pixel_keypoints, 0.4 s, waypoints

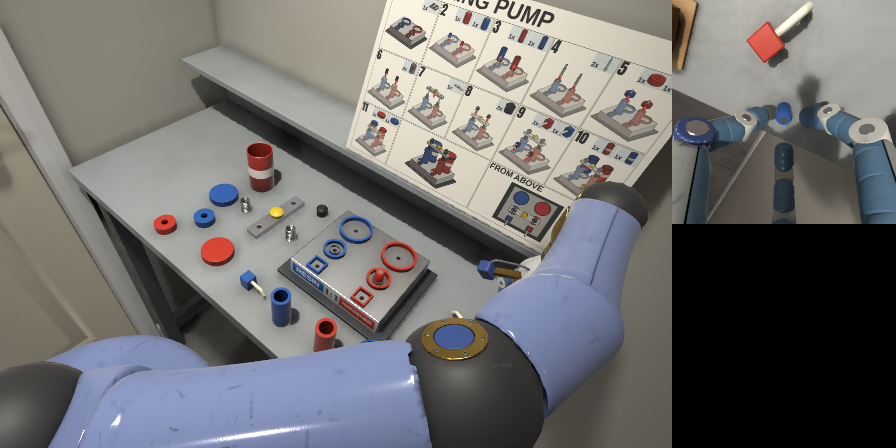R 292 159 633, -9 68 73, 63 -53 57, 31, tips 0 -23 146, 20 12 146, -21 12 146. Base. Camera 589, 8 -68 -73

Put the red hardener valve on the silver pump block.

R704592531665667530676639524i500500500m500500500 B500500500
